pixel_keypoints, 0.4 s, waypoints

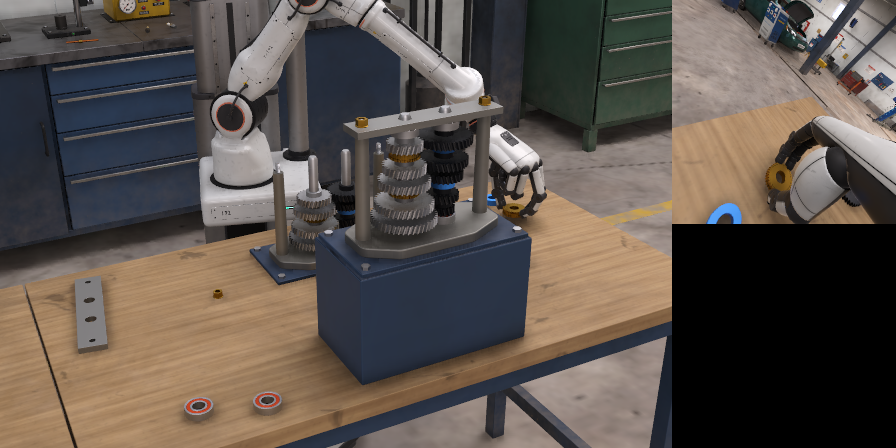R 413 -44 2051, 3 90 43, 78 25 -58, 42, tips 21 33 176, 34 96 178, 9 97 178, -14 58 81, -30 58 74. Base. Camera 1676, -2 -90 -43

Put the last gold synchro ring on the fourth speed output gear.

R677362486665433484682440488t503537489i498482495m499482494r499503498l500500499 B500500500
